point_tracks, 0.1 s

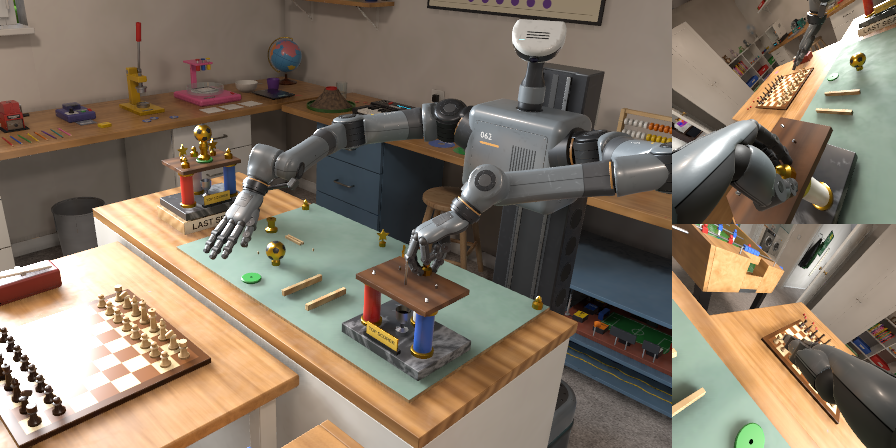R -220 57 1533, -2 91 41, -54 33 -78, 29, tips 59 103 74, 33 143 96, 6 153 101, -22 144 97. L 196 91 1340, -5 92 40, 98 -3 20, 18, tips 18 -31 123, 25 -64 124, 6 -65 124, -14 -43 56. Base. Camera 799, 2 -91 -40
0: (243.7, 201.1, 1.484)
1: (251.9, 242.8, 1.551)
2: (239.1, 250.0, 1.514)
3: (0.059, 0.103, 0.074)
4: (0.033, 0.143, 0.096)
5: (0.006, 0.153, 0.101)
6: (-0.022, 0.144, 0.097)
10: (432.6, 214.1, 1.292)
11: (434.3, 265.1, 1.344)
12: (417.7, 265.9, 1.336)
13: (0.018, -0.031, 0.123)
14: (0.025, -0.064, 0.124)
15: (0.006, -0.065, 0.124)
16: (-0.014, -0.043, 0.056)
base: (0.000, 0.000, 0.000)

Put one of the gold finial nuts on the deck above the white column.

0: (243.7, 201.2, 1.484)
1: (251.8, 242.9, 1.551)
2: (239.1, 250.0, 1.514)
3: (0.058, 0.103, 0.074)
4: (0.033, 0.143, 0.097)
10: (432.6, 214.8, 1.292)
11: (431.2, 265.9, 1.342)
12: (421.1, 266.1, 1.339)
13: (0.019, -0.045, 0.118)
14: (0.024, -0.056, 0.122)
15: (0.006, -0.059, 0.122)
16: (-0.013, -0.042, 0.057)
